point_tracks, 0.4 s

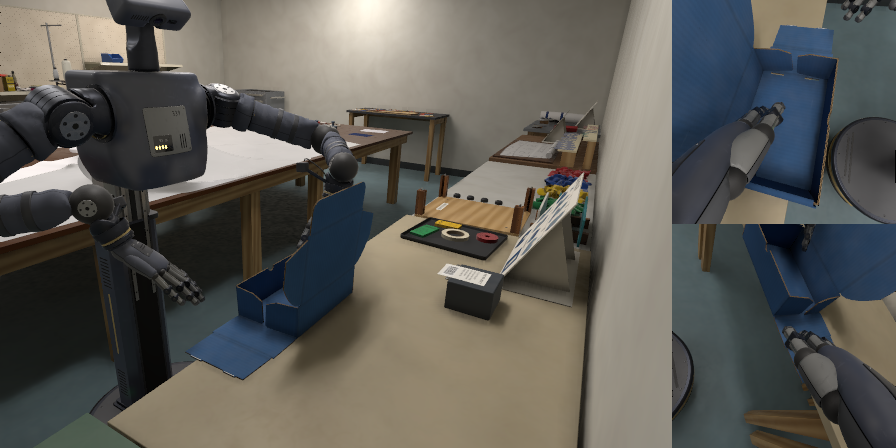R -387 154 894, -19 93 31, 97 13 21, 30, tips 56 104 75, 27 144 97, 5 153 102, -18 145 98, -39 121 88. L -72 56 1128, -43 66 62, -6 -70 71, 29, tips 56 -104 74, 27 -143 97, 4 -153 102, -17 -145 98, -40 -123 85. Base. Camera 1347, 3 -94 -34
0: (150.4, 244.4, 0.857)
1: (133.8, 296.8, 0.889)
2: (159.4, 299.1, 0.899)
3: (0.056, 0.104, 0.075)
4: (0.027, 0.144, 0.097)
5: (0.005, 0.153, 0.102)
6: (-0.018, 0.145, 0.098)
7: (-0.039, 0.121, 0.088)
10: (326.5, 213.3, 1.054)
11: (307.2, 237.6, 1.145)
12: (307.4, 251.7, 1.110)
13: (0.056, -0.104, 0.074)
14: (0.027, -0.143, 0.097)
15: (0.004, -0.153, 0.102)
16: (-0.017, -0.145, 0.098)
17: (-0.040, -0.123, 0.085)
base: (0.000, 0.000, 0.000)

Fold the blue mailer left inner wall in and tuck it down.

3: (0.055, 0.104, 0.075)
4: (0.027, 0.144, 0.096)
6: (-0.018, 0.144, 0.097)
7: (-0.039, 0.123, 0.085)
10: (325.7, 229.0, 1.059)
11: (299.2, 246.6, 1.146)
12: (301.7, 262.6, 1.117)
base: (0.000, 0.000, -0.001)
